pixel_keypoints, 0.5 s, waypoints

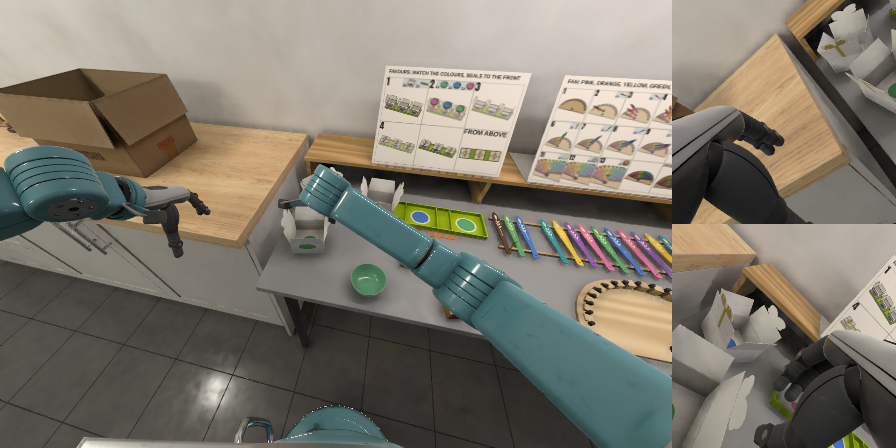R -2 -33 596, 4 56 83, 22 -81 54, 37, tips 15 21 125, 21 73 125, 4 73 125. L -309 12 480, 0 68 73, -3 73 -68, 96, tips 15 12 123, 21 -106 124, 4 -106 125. Base. Head 2 47. Camera 1360, 0 -68 -73

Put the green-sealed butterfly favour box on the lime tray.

R456454409462520418466487432t500500499m500499500
